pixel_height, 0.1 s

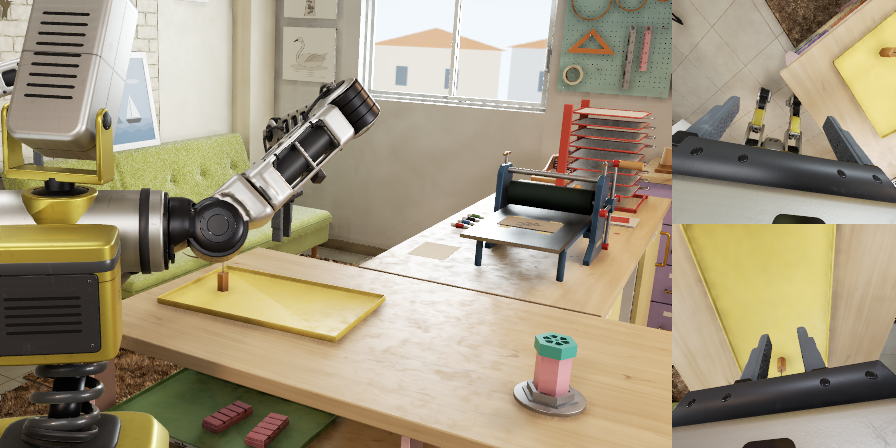R -97 404 1481, 0 100 -1, -32 -1 -95, 35. L -488 273 1390, 0 100 0, 98 0 19, 110. Base. Camera 569, 1 25 97, 100 -4 0

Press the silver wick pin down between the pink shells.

R261227166501499500500 L073171296500500500500
